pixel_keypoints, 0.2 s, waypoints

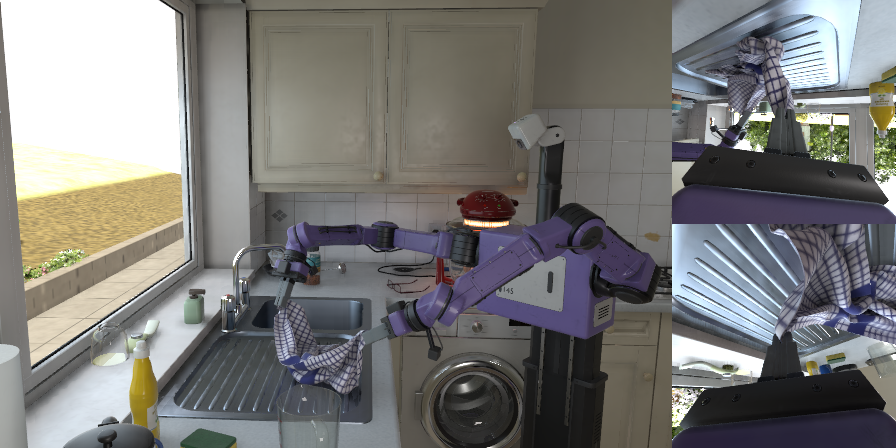R -161 229 1622, -27 92 -29, 84 8 -54, 2. L 79 262 1287, -73 44 52, -58 0 -81, 2. Camera 634, 0 -99 -15

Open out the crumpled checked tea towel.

R470534515456589507460589510 L583610490539642491543642486
